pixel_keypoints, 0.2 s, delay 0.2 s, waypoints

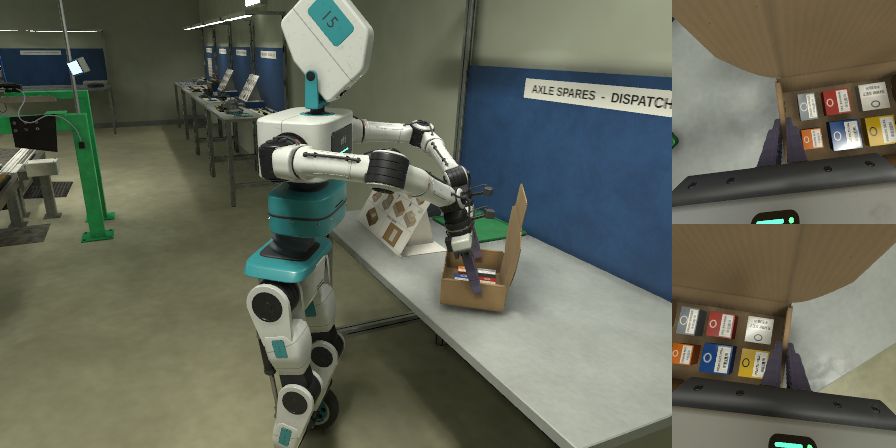R 386 175 1366, 32 92 23, -27 32 -91, 8. L 452 93 1593, 32 92 24, -27 33 -91, 8. Base. Camera 700, 0 -94 -34

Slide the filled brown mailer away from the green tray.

R627529497639586496638591501 L629487497640540500640536494 B500500500
